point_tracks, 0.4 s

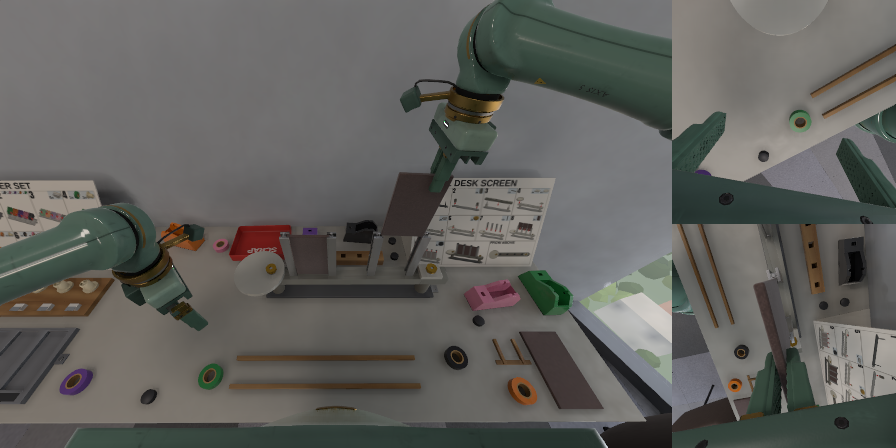R 184 -76 416, -6 69 72, -1 -73 69, 7. L -299 157 451, 0 68 73, 71 51 -48, 110. Base. Head 0 47. Camera 670, 0 -68 -73
0: (465.0, 114.9, 0.329)
1: (436.3, 186.4, 0.406)
2: (431.7, 177.6, 0.425)
10: (150.6, 269.2, 0.363)
11: (200.1, 324.6, 0.420)
12: (174.6, 280.6, 0.482)
base: (0.000, 0.000, 0.000)
head: (0.001, 0.821)

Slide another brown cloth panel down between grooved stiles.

0: (459.3, 120.1, 0.333)
1: (433.0, 188.7, 0.413)
2: (429.7, 182.1, 0.427)
10: (150.5, 269.2, 0.364)
11: (200.1, 324.6, 0.420)
12: (174.6, 280.6, 0.482)
